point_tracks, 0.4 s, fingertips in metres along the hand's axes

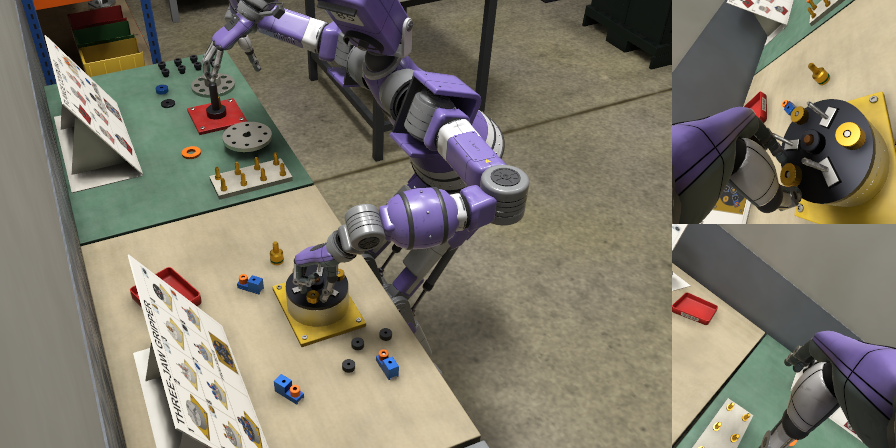R -246 -367 1834, 2 77 64, -90 29 -32, 96, tips 15 -12 123, 21 106 124, 4 106 125, -13 107 122. L -46 141 1579, -10 89 45, 85 31 -42, 19, tips 15 -23 124, 15 -71 126, 6 -44 74, -10 -40 66. Base. Camera 1211, -2 -77 -64
0: (227.8, 25.2, 1.757)
1: (255.8, 66.1, 1.852)
2: (210.6, 77.0, 1.816)
3 thumb: (0.015, -0.012, 0.123)
4 index: (0.021, 0.106, 0.124)
5 middle: (0.004, 0.106, 0.125)
6 ring: (-0.013, 0.107, 0.122)
10: (318.0, 240.4, 1.524)
11: (320.8, 294.1, 1.570)
12: (304.9, 287.5, 1.587)
13 thumb: (0.015, -0.023, 0.124)
14 index: (0.015, -0.071, 0.126)
15 middle: (0.006, -0.044, 0.074)
16 ring: (-0.010, -0.040, 0.066)
base: (0.000, 0.000, 0.000)

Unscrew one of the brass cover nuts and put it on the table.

0: (227.7, 25.2, 1.757)
1: (255.8, 66.2, 1.852)
2: (210.5, 77.0, 1.816)
10: (324.6, 247.1, 1.507)
11: (313.8, 297.5, 1.562)
12: (311.1, 284.2, 1.593)
14 index: (0.015, -0.072, 0.125)
